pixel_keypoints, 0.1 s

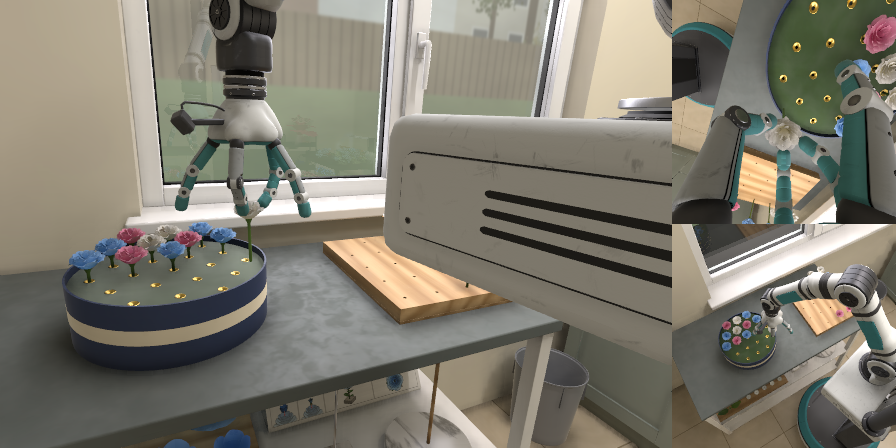R -133 -33 590, -4 96 29, 6 -28 96, 38, tips 0 -27 146, 90 -29 145, 16 22 146, -16 22 146, -90 -29 145. Base. Camera 347, 3 -96 -28

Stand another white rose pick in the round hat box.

R376339479374469491384459468t500506497i500500500m497496498r503497498l500500500
